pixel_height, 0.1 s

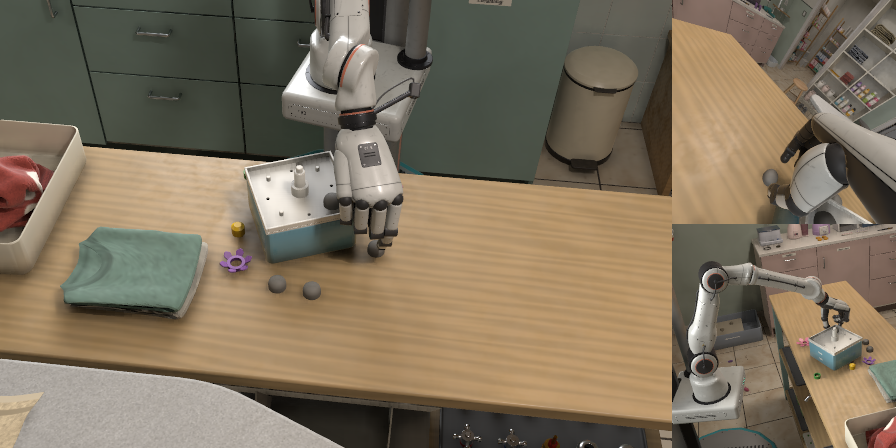R 87 1028 992, 0 100 0, 24 0 -97, 24, tips 22 34 177, 21 98 178, 9 62 105, -14 57 93, -30 55 84. Camera 1087, 1 72 70, 100 -1 0

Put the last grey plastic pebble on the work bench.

R370207103500514500495t500505499i501495499m500500499r500500499l500500500
